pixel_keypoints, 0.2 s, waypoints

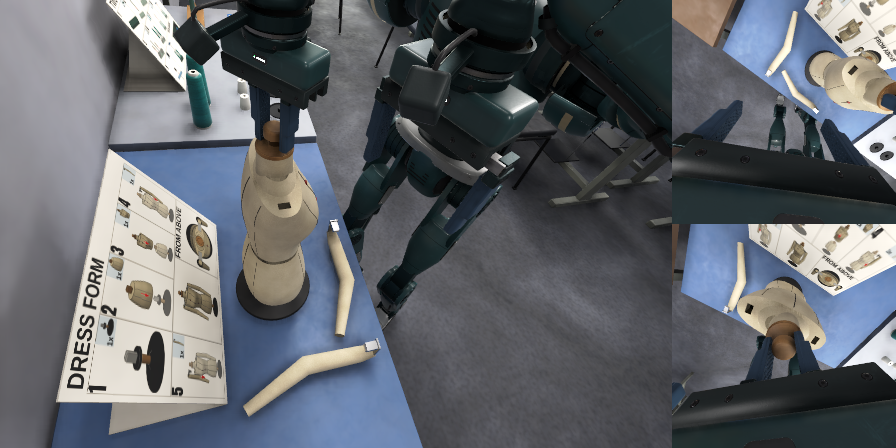R -80 -115 418, -15 61 78, -84 -49 22, 29. L 81 -43 339, -16 60 78, -63 -67 39, 110. Base. Camera 704, 16 -60 -78

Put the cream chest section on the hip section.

R440236525446381527434371512 L628271499 B499500500
